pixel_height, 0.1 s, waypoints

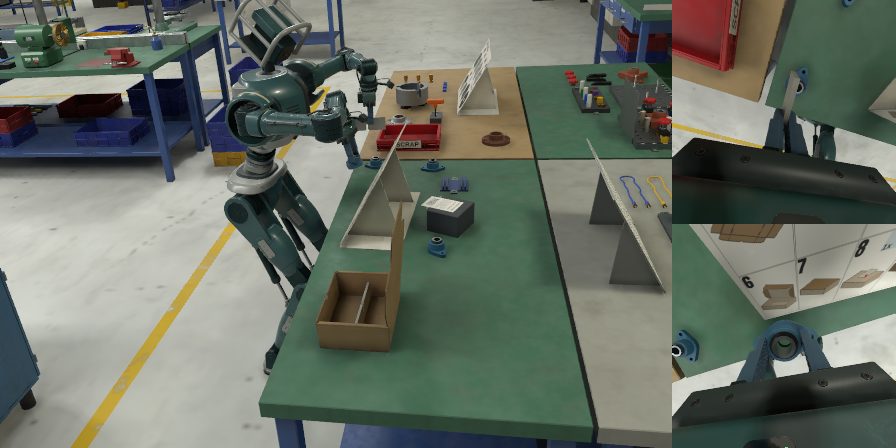R -5 832 2107, 23 97 -8, -29 -1 -96, 45. L 71 804 2406, 0 100 0, -8 0 -100, 5. Base. Camera 986, -4 46 89, 100 8 0

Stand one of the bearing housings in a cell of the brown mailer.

R352158157500498500490 L370120182500499500495 B500500500
